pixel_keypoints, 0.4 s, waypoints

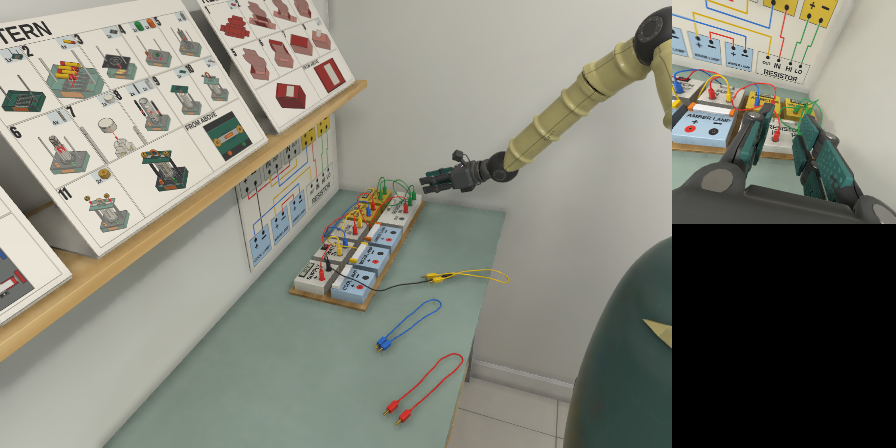R 292 -130 1484, -75 12 65, 54 -46 71, 36. Base. Camera 1647, -6 -86 -51

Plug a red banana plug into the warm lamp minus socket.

R607444461568473440569454448 B500500500
